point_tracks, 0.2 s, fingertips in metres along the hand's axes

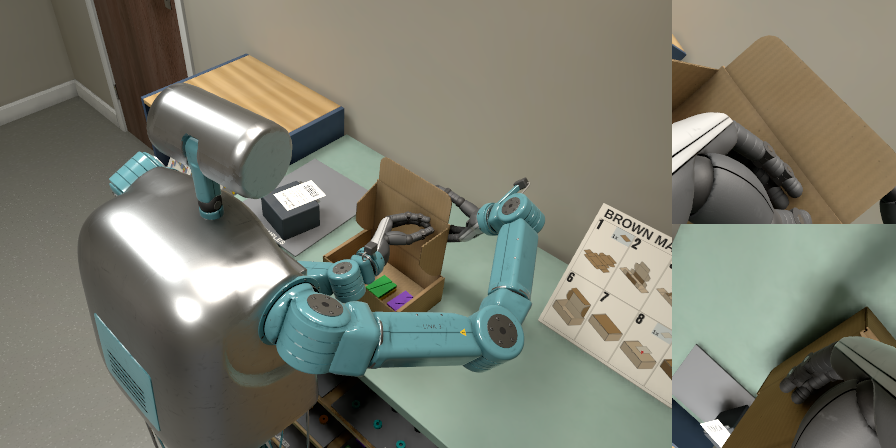R 222 -35 1396, -72 -46 52, 1 74 68, 82, tips 15 -2 124, 21 95 125, 4 95 126. L 194 6 1386, 98 -15 10, 18 66 -73, 11, tips 15 -34 124, 21 -60 125, 4 -60 125. Base. Camera 1146, 0 -74 -67
0: (483.7, 232.8, 1.334)
1: (439.4, 188.8, 1.361)
2: (435.0, 224.3, 1.431)
3 thumb: (0.015, -0.002, 0.124)
4 index: (0.021, 0.095, 0.125)
5 middle: (0.004, 0.095, 0.126)
10: (370.4, 234.3, 1.374)
11: (426.8, 230.4, 1.374)
12: (422.8, 220.8, 1.397)
13 thumb: (0.015, -0.034, 0.124)
14 index: (0.021, -0.060, 0.125)
15 middle: (0.004, -0.060, 0.125)
base: (0.000, 0.000, 0.000)

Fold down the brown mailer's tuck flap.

0: (478.4, 236.7, 1.326)
1: (433.8, 192.5, 1.352)
2: (430.0, 227.6, 1.423)
4 index: (0.021, 0.096, 0.125)
10: (370.4, 234.3, 1.374)
11: (426.9, 230.5, 1.374)
12: (422.8, 220.8, 1.397)
13 thumb: (0.016, -0.034, 0.124)
15 middle: (0.004, -0.061, 0.125)
